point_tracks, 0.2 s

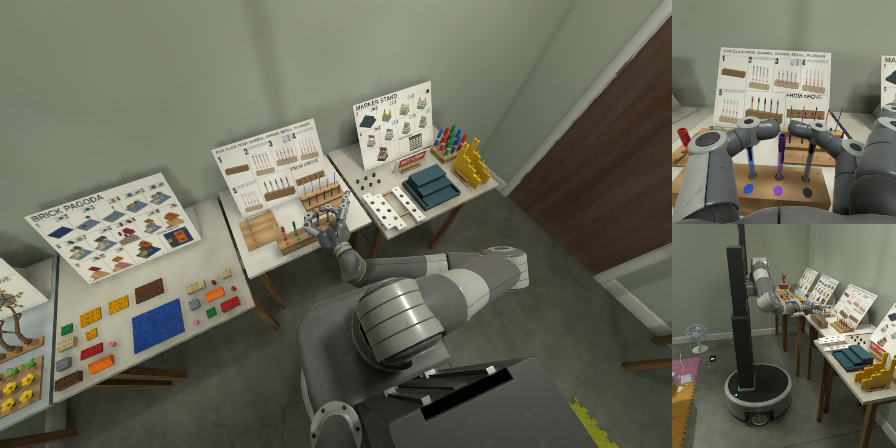R -70 -52 947, -49 -74 46, 87 -42 27, 9, tips 0 -17 158, 30 123 158, 0 15 160, -30 125 157. Base. Head -20 58. Camera 1720, 0 -53 -85
0: (331.9, 233.5, 0.891)
1: (312.3, 210.3, 0.943)
2: (319.4, 207.1, 0.950)
3: (0.000, -0.017, 0.158)
4: (0.030, 0.123, 0.158)
5: (0.000, 0.015, 0.160)
6: (-0.030, 0.125, 0.157)
base: (0.000, 0.000, 0.000)
head: (-0.347, 1.013)

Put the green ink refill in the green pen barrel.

0: (333.6, 226.6, 0.878)
1: (311.4, 205.7, 0.930)
2: (318.2, 202.0, 0.938)
3: (0.000, -0.018, 0.158)
4: (0.030, 0.125, 0.156)
